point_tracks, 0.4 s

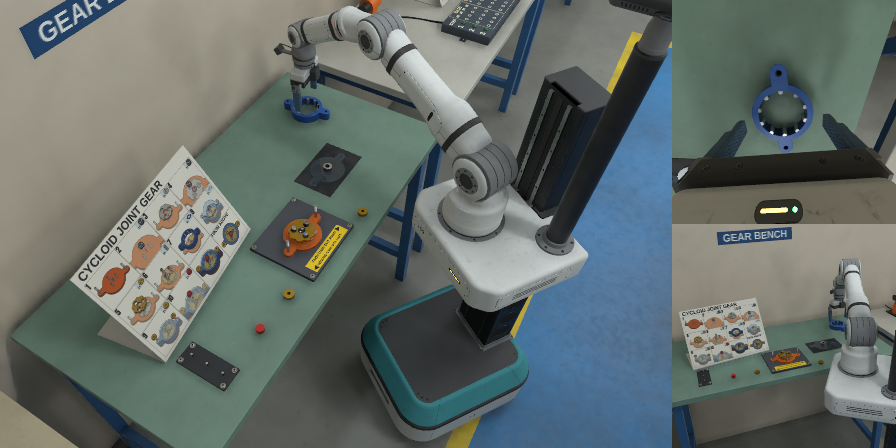R -96 -411 1780, 0 63 78, 38 -72 58, 110. Base. Camera 1199, 0 -63 -78
0: (303.2, 63.0, 1.686)
1: (296.5, 107.0, 1.742)
2: (313.3, 83.1, 1.817)
base: (0.000, 0.000, 0.000)

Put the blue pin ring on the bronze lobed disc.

0: (303.8, 75.7, 1.720)
1: (297.2, 118.4, 1.776)
2: (313.6, 94.5, 1.851)
